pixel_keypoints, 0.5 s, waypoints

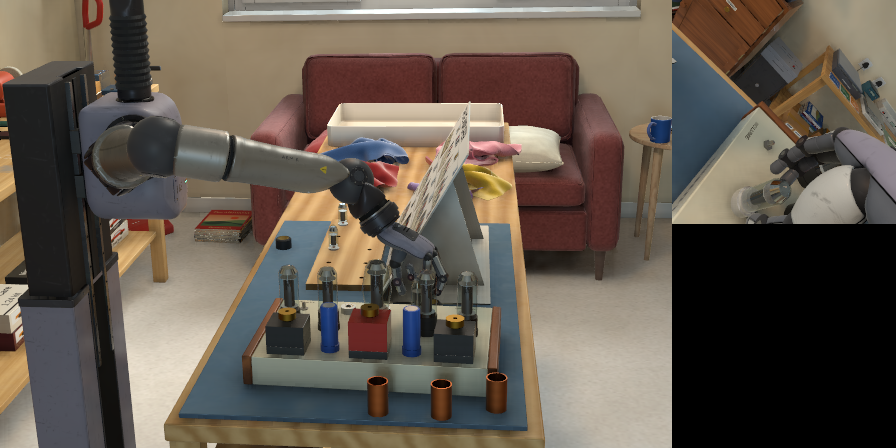R 127 103 1654, 4 95 32, 95 5 -29, 35, tips 13 15 104, 20 63 105, 5 63 105, -8 34 55. Base. Camera 718, -3 -95 -31

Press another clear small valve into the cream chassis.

R563431522550537520580539522t500500500i500500500m500500500r500500500 B500500500
